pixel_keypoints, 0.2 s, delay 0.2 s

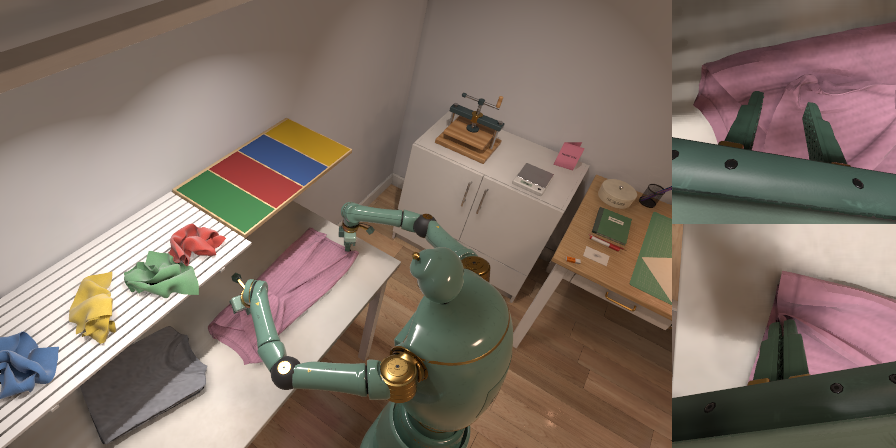R 49 102 2027, -8 71 70, 1 70 -71, 2. L -336 296 1696, -38 38 84, 83 -26 49, 41. Base. Camera 2302, 8 -71 -70

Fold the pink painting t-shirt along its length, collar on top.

R513505500510533498510535502 L412610503414621501397624504 B500500500
